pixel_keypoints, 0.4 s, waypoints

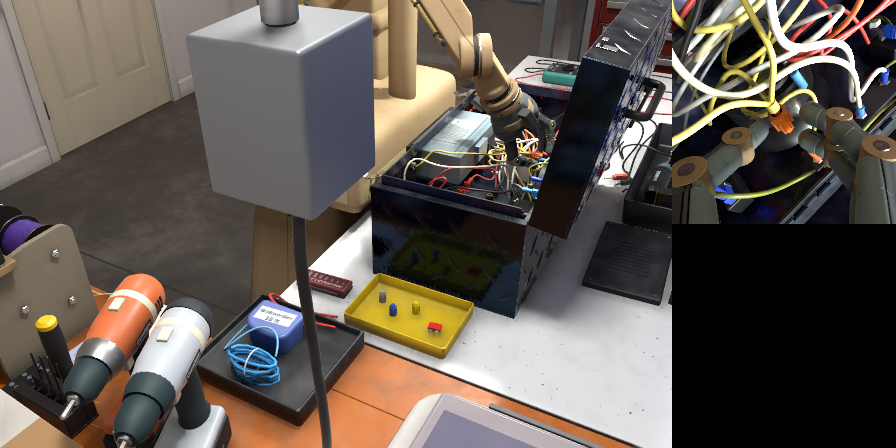R 330 -114 1065, 59 55 59, 65 -76 7, 18, tips 0 -17 122, 10 16 123, -10 15 122. Camera 647, -5 -84 -54

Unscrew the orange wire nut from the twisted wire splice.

R680290534690401496708385510t500500500i500500500m500502501
